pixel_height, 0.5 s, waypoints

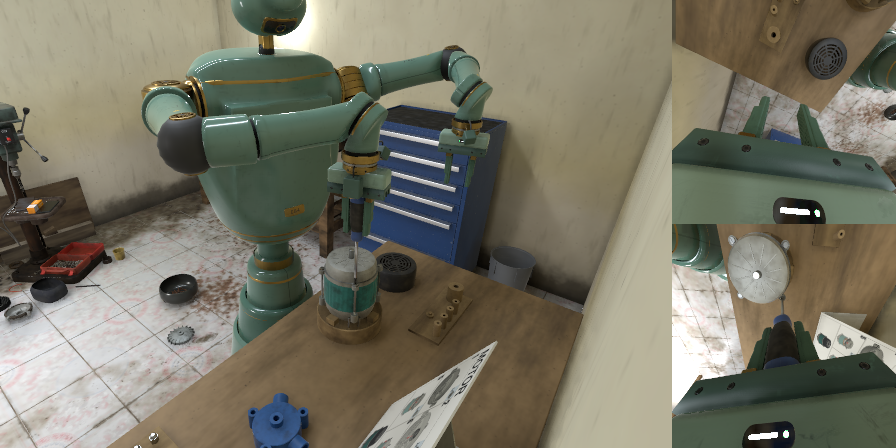R 46 368 681, -1 100 -5, 93 -1 -37, 29. L 312 364 932, 0 100 0, -91 0 41, 40. Base. Camera 676, 1 47 88, 100 -1 0

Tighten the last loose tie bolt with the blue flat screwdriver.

R354228304501589500490 L457179312 B500500500
